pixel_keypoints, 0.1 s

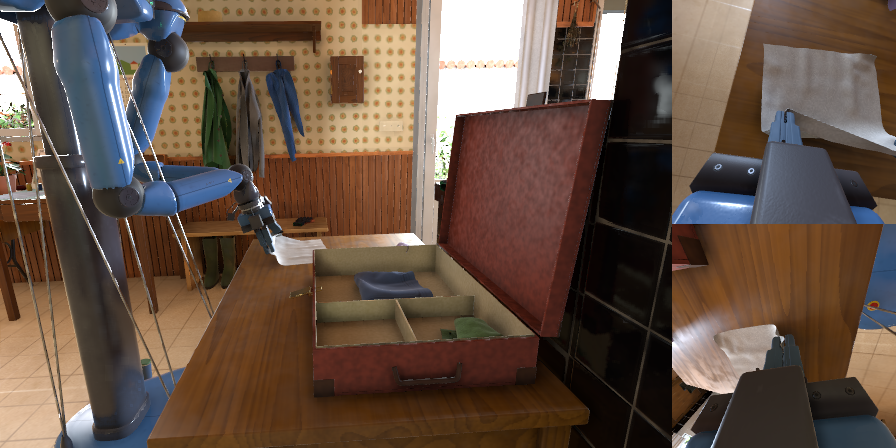R -198 72 1100, 32 91 27, -94 35 -5, 6. L -206 18 1287, 62 75 25, 9 24 -97, 2. Base. Camera 388, -2 -97 -24

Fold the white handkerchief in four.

R425468501441523502436526501 L419459499443499505443497497 B500500500
